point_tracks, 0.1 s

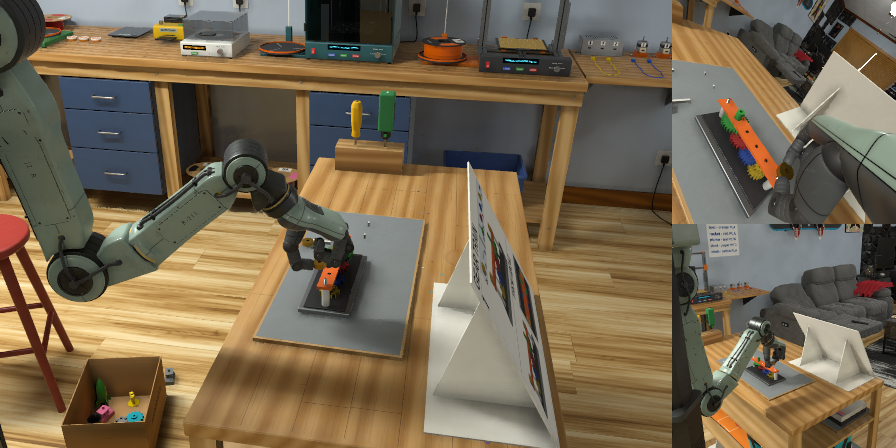R -29 85 1209, 1 88 48, 98 -11 19, 9, tips 23 36 128, 24 74 131, 8 54 76, -13 51 67. Base. Camera 740, 1 -88 -47
0: (318.2, 211.1, 1.152)
1: (311.8, 269.9, 1.206)
2: (327.2, 267.9, 1.212)
3: (0.023, 0.036, 0.128)
4: (0.024, 0.074, 0.131)
5: (0.008, 0.054, 0.076)
6: (-0.013, 0.051, 0.067)
base: (0.000, 0.000, 0.000)

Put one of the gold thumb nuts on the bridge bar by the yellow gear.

0: (322.2, 215.3, 1.149)
1: (318.0, 273.4, 1.205)
2: (328.8, 272.7, 1.207)
3: (0.022, 0.041, 0.126)
4: (0.025, 0.068, 0.128)
5: (0.008, 0.053, 0.077)
